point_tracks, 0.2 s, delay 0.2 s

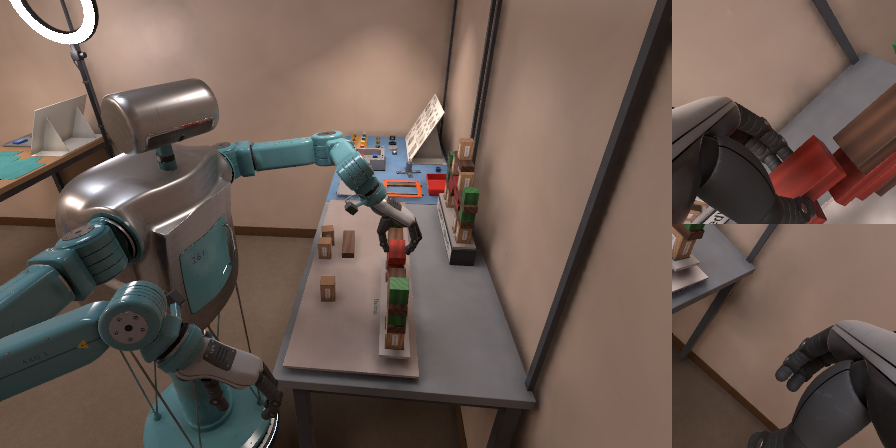R -138 273 579, 3 86 51, 100 1 -8, 53, tips 15 13 124, 21 81 125, 4 81 125. L 150 60 941, 3 86 51, -99 -4 13, 35, tips 15 -23 124, 21 -73 125, 4 -73 125. Base. Camera 729, -3 -86 -51
0: (230.3, 348.4, 0.518)
1: (220.6, 402.4, 0.582)
2: (267.7, 404.6, 0.576)
3: (0.015, 0.013, 0.124)
4: (0.021, 0.081, 0.125)
5: (0.004, 0.081, 0.125)
10: (398.7, 204.1, 0.880)
11: (384.8, 246.6, 0.945)
12: (407.4, 247.8, 0.938)
13: (0.015, -0.023, 0.124)
14: (0.021, -0.073, 0.125)
15: (0.004, -0.073, 0.125)
base: (0.000, 0.000, 0.000)

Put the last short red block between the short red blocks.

0: (230.4, 348.5, 0.518)
1: (220.6, 402.4, 0.582)
2: (267.7, 404.7, 0.576)
4: (0.021, 0.080, 0.125)
5: (0.005, 0.080, 0.125)
10: (398.2, 212.4, 0.890)
11: (387.5, 253.9, 0.955)
12: (403.8, 254.8, 0.949)
13: (0.016, -0.036, 0.121)
14: (0.020, -0.063, 0.123)
15: (0.004, -0.068, 0.124)
